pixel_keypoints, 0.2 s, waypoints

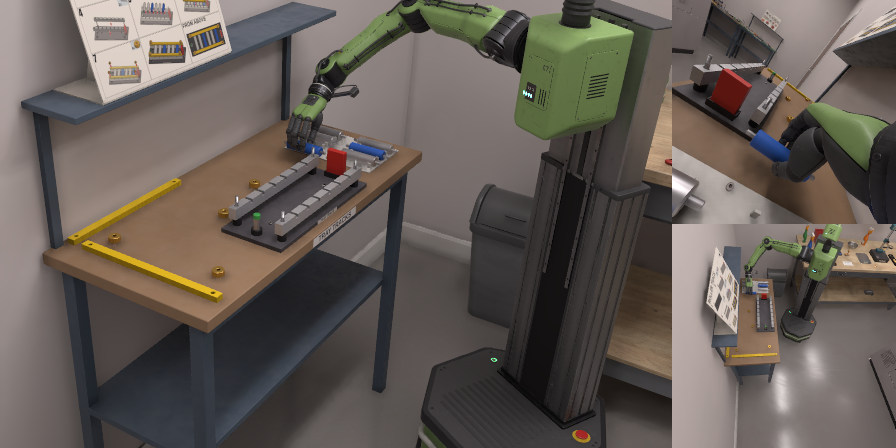R -83 -208 2248, -18 95 26, -46 15 -88, 23, tips 16 27 124, 21 65 125, 4 65 125, -12 64 122. Base. Camera 964, 5 -87 -49

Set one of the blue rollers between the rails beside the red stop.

R476316499471381497466381502t501518494i500490497m500496499r500497499 B500500500
